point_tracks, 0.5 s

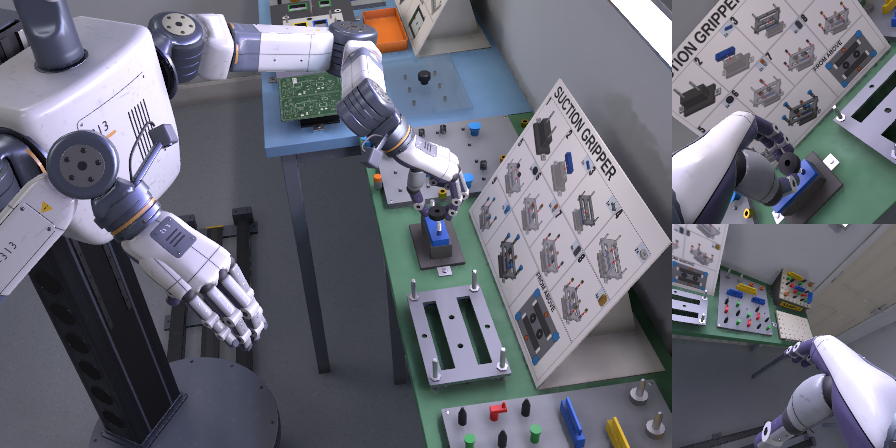R -141 100 877, 10 76 64, 89 23 -40, 96, tips 15 -12 123, 21 106 124, 4 106 125, -13 107 122, -28 104 102. L 171 -23 1282, 13 77 63, -98 0 20, 22, tips 15 -27 124, 24 -66 125, 6 -63 125, -10 -42 58, -22 -41 53. Base. Camera 1754, -10 -76 -64
0: (189.9, 231.5, 0.799)
1: (172.7, 296.3, 0.900)
2: (255.4, 323.8, 0.853)
3: (0.015, -0.012, 0.123)
4: (0.021, 0.106, 0.124)
5: (0.004, 0.106, 0.125)
6: (-0.013, 0.107, 0.122)
7: (-0.028, 0.104, 0.102)
10: (432.9, 150.3, 1.207)
11: (423.8, 209.2, 1.287)
12: (448.9, 209.1, 1.278)
13: (0.015, -0.027, 0.124)
14: (0.024, -0.066, 0.125)
15: (0.006, -0.063, 0.125)
16: (-0.010, -0.042, 0.058)
17: (-0.022, -0.041, 0.053)
base: (0.000, 0.000, 0.000)

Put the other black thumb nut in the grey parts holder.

0: (190.0, 231.0, 0.800)
1: (172.7, 296.0, 0.900)
2: (255.4, 323.5, 0.853)
10: (408.1, 107.7, 1.307)
11: (406.5, 165.6, 1.383)
12: (421.5, 165.0, 1.377)
13: (0.016, -0.034, 0.123)
14: (0.023, -0.060, 0.124)
15: (0.006, -0.062, 0.124)
16: (-0.010, -0.042, 0.056)
17: (-0.022, -0.042, 0.052)
